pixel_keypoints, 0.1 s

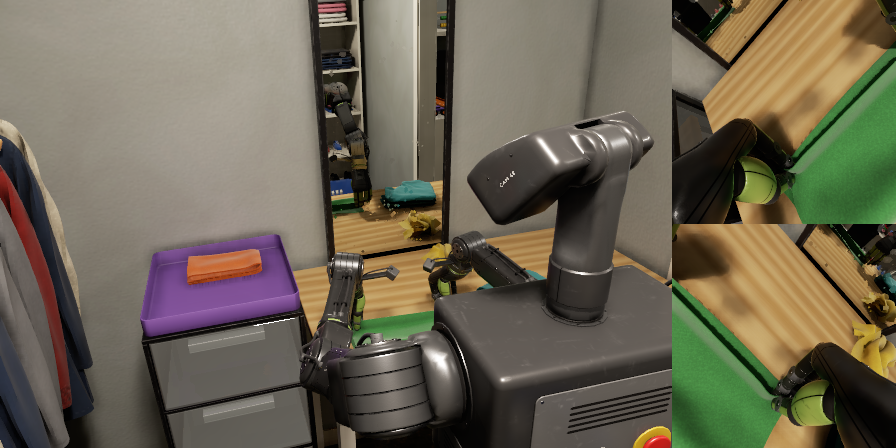R 280 221 1342, 12 95 28, -40 -21 89, 0, tips 15 41 125, 20 51 126, 4 49 126, -13 47 121, -28 49 109. L 54 255 1297, 6 96 27, -1 27 -96, 0, tips 15 -43 124, 22 -51 126, 4 -49 126, -13 -47 122, -27 -49 110. Base. Camera 1580, -6 -92 -40

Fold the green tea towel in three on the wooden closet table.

R601559502606625502602621502t501519492i499488495m501493497r500500500l500500500 L517581503519649503519644503t502487495i498512495m500506496r500500500l500500500 B500500500
